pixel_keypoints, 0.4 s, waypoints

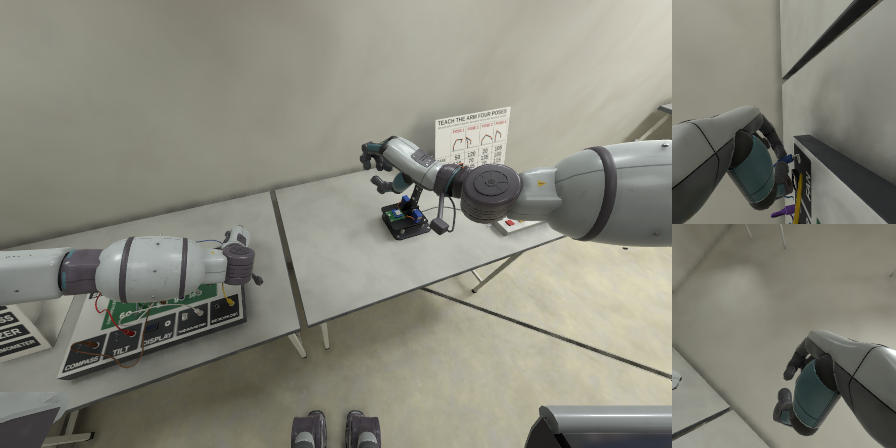R 82 -124 547, -49 5 87, -50 -84 -23, 6, tips 24 39 133, 26 77 135, 9 54 93. L -399 77 801, -78 22 58, -20 80 -57, 0, tips 23 -44 133, 28 -69 135, 9 -56 78. Base. Head 0 51. Camera 741, 0 -63 -78

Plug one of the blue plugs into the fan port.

R570401499536432502529415499t501500500i500500500m500500500 L401519507382532504386525505t503491496i501509496m500500500 B500500500 E500499
